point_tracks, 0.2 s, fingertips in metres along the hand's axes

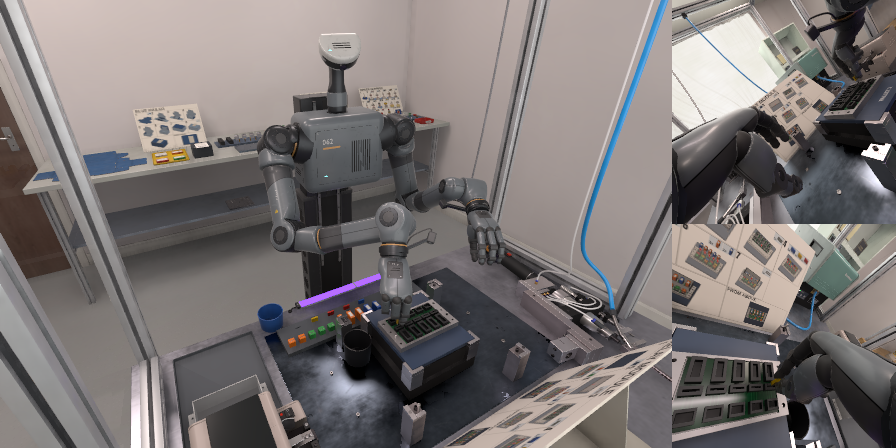R 142 210 776, 2 88 47, -10 46 -88, 0, tips 15 41 123, 24 54 125, 6 45 64, -14 43 57. L 393 92 934, 0 100 0, 2 0 100, 55, tips 17 -11 124, 27 -82 125, 6 -83 125, -16 -84 121. Base. Camera 692, -3 -88 -47
0: (401.6, 272.5, 0.720)
1: (397.5, 312.7, 0.785)
2: (398.0, 318.9, 0.767)
3 thumb: (0.015, 0.041, 0.123)
4 index: (0.024, 0.054, 0.125)
5 middle: (0.006, 0.045, 0.064)
6 ring: (-0.014, 0.043, 0.057)
10: (479.1, 212.8, 0.934)
11: (473.6, 255.4, 0.971)
12: (484.7, 258.2, 0.896)
13 thumb: (0.017, -0.011, 0.124)
14 index: (0.027, -0.082, 0.125)
15 middle: (0.006, -0.083, 0.125)
16 ring: (-0.016, -0.084, 0.121)
base: (0.000, 0.000, 0.000)

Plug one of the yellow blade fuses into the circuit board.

0: (401.2, 273.9, 0.723)
1: (397.5, 313.9, 0.787)
2: (398.1, 320.2, 0.770)
3 thumb: (0.020, 0.054, 0.119)
4 index: (0.023, 0.041, 0.119)
6 ring: (-0.013, 0.043, 0.057)
10: (478.9, 212.5, 0.934)
11: (473.5, 255.2, 0.971)
12: (484.5, 257.9, 0.896)
14 index: (0.027, -0.083, 0.125)
